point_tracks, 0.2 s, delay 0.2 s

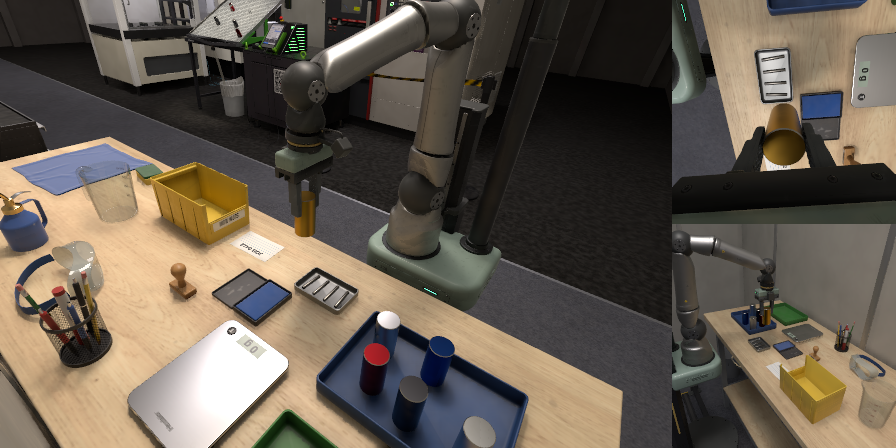R -61 -37 700, -4 84 54, -59 42 -69, 42. Camera 578, 5 -84 -55
0: (304.1, 146.1, 0.634)
1: (314.3, 198.3, 0.721)
2: (293.7, 210.2, 0.678)

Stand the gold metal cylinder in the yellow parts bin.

0: (267.2, 130.1, 0.687)
1: (278.3, 181.6, 0.769)
2: (262.3, 189.2, 0.737)
